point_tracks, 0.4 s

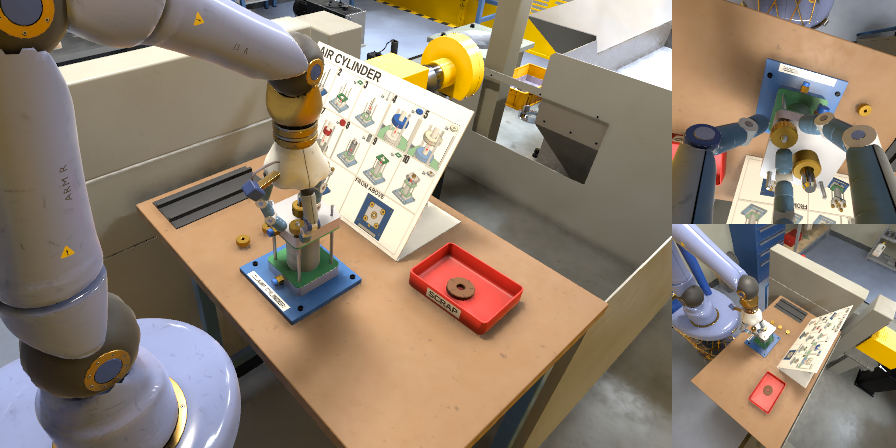R -58 0 760, -3 77 64, -43 -58 69, 35, tips 0 -26 146, 22 12 147, -22 13 146. Base. Camera 646, 3 -77 -64
0: (295.1, 156.1, 0.683)
1: (304.0, 233.7, 0.741)
2: (290.4, 212.9, 0.778)
3: (0.000, -0.026, 0.146)
4: (0.022, 0.012, 0.147)
5: (-0.022, 0.013, 0.146)
base: (0.000, 0.000, 0.000)

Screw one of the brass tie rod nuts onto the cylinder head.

0: (295.0, 156.0, 0.683)
1: (302.7, 231.7, 0.744)
2: (291.7, 214.6, 0.775)
3: (0.000, -0.021, 0.146)
4: (0.017, 0.009, 0.147)
5: (-0.018, 0.011, 0.146)
